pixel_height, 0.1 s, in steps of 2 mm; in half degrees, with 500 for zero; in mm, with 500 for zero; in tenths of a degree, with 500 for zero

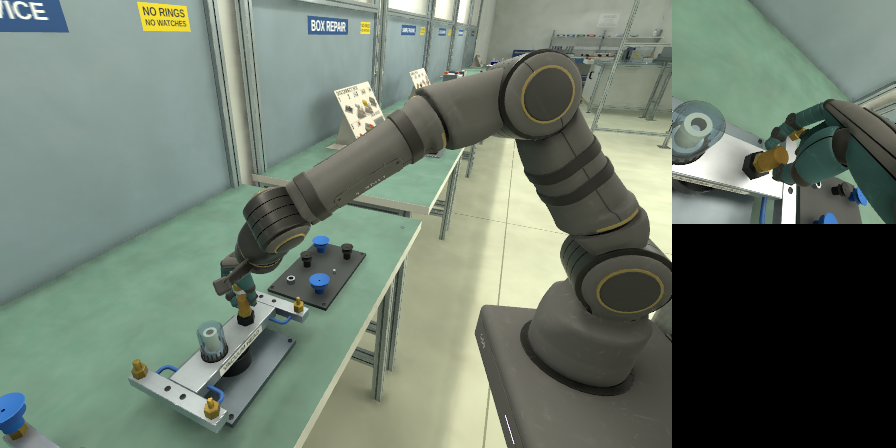R -149 378 438, 0 100 2, -68 -2 74, 0, tips 2 30 104, 24 47 104, 5 38 58. Base. Camera 1301, 0 48 88, 100 0 0

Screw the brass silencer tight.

R242299462500500500499t510507499i495492497m500500499 B500500500
